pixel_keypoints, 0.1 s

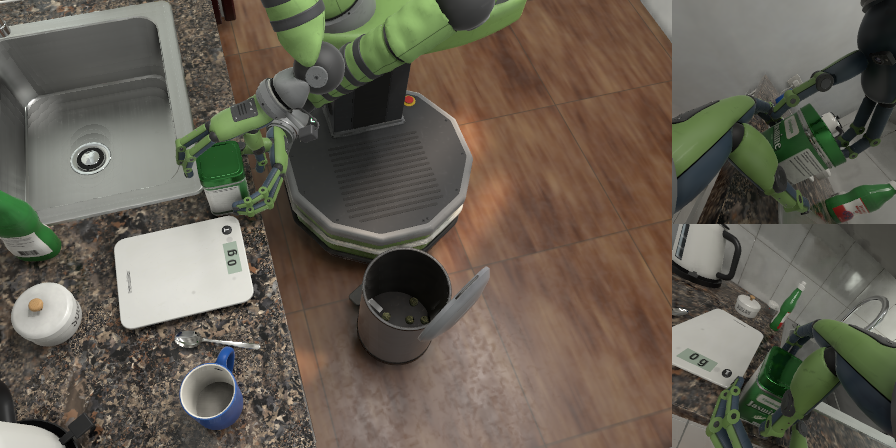R -190 -97 1002, -31 52 79, -92 6 -40, 109, tips 15 -21 143, 23 103 143, 6 103 143. L -203 -76 1049, -84 48 -27, -55 -74 40, 108, tips 15 21 143, 23 -102 144, 6 -103 144. Camera 1837, 1 -48 -88

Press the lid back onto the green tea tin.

R401328473423399475351401476t500500500i500500500m500500500 L444392500370398501405476499t500501500i500499500m500500500
